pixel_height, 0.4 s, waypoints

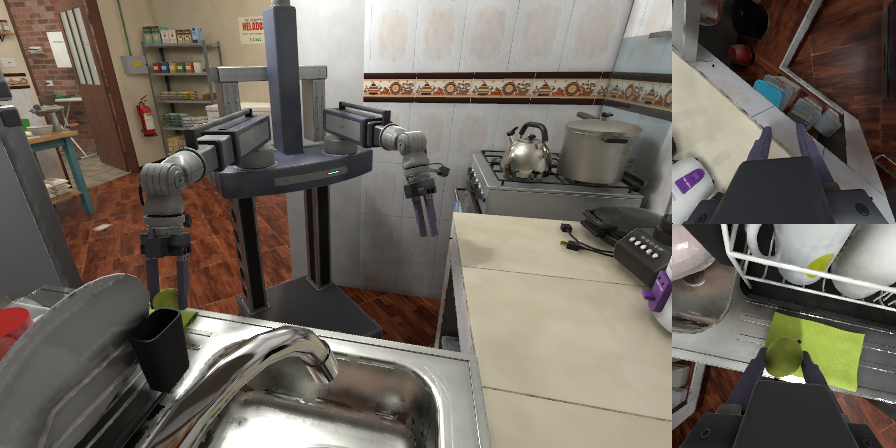R -332 420 549, -3 96 -29, -99 1 12, 47. L 241 406 822, 18 90 -40, -37 44 82, 35. Camera 474, 0 42 91, 100 1 0

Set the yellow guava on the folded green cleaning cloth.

R140302054501508501498 L427231067
